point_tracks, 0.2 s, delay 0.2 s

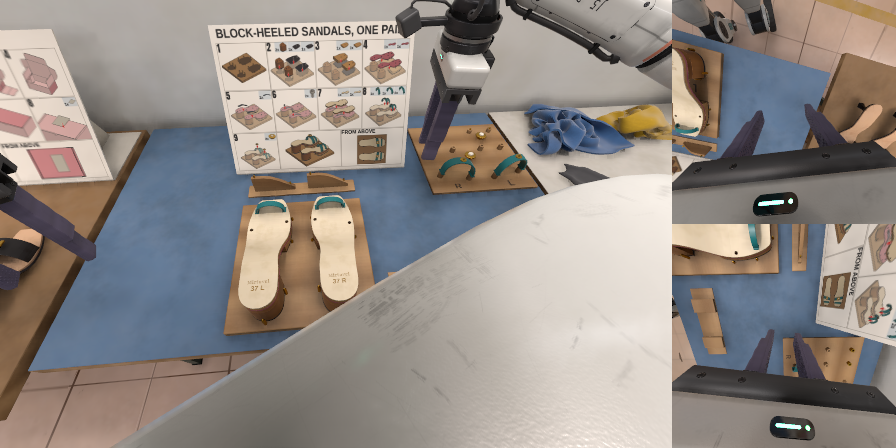R 175 -150 494, 0 58 82, 8 -81 58, 36. L -374 50 335, 0 58 82, -89 38 -27, 76. Head -31 55. Camera 461, 0 -58 -82
0: (449.9, 78.9, 0.396)
1: (428.8, 153.8, 0.478)
2: (425.2, 134.9, 0.510)
10: (-74.2, 201.9, 0.237)
11: (-0.4, 278.1, 0.322)
12: (88.0, 246.8, 0.348)
head: (-0.549, 0.958)

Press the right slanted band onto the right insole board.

0: (491.2, 75.4, 0.423)
1: (463.8, 146.5, 0.505)
2: (459.5, 128.9, 0.537)
10: (-74.2, 202.0, 0.237)
11: (-0.6, 278.3, 0.322)
12: (87.9, 246.9, 0.348)
head: (-0.547, 0.958)
